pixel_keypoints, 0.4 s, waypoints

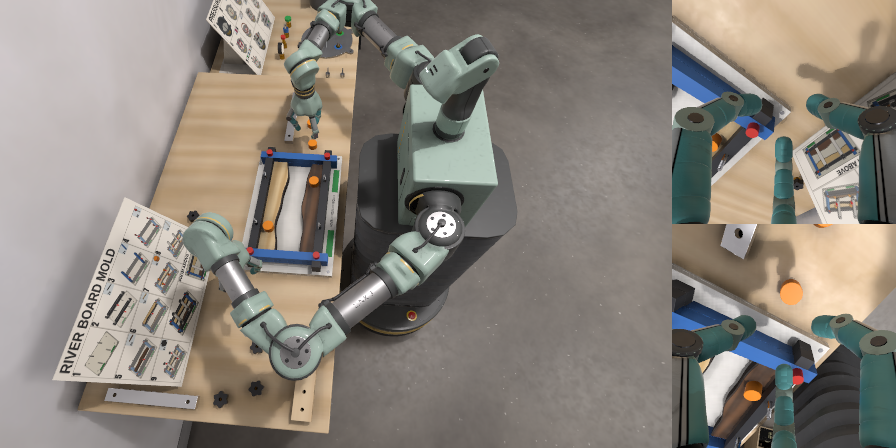R -89 -320 1130, 2 44 90, 100 7 -5, 55, tips 0 -36 146, 31 18 147, -31 18 147. L -249 125 890, 2 43 90, -40 83 -39, 46, tips 0 31 147, 27 -15 147, -27 -16 147. Base. Camera 1002, -1 -43 -90

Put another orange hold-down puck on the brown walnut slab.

R471332565462368559486370559t500500500i499500500m501500500 L376610445386648448398606455t500501500i501499500m498499500 B500500500
